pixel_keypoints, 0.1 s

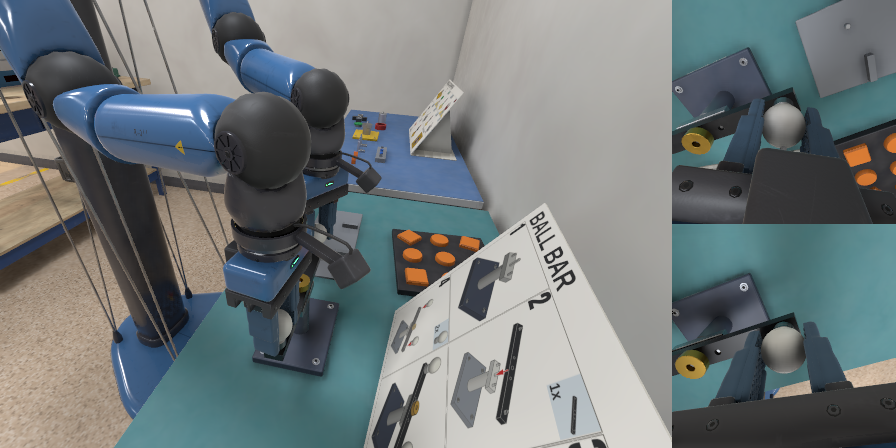R -71 123 369, -6 85 53, -33 48 -81, 37. L -34 20 537, -6 84 53, 68 -35 64, 37. Base. Camera 435, 6 -85 -53

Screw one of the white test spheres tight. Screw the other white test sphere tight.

R435531500454620520422691479 L481420499495505510463529488 B500500500
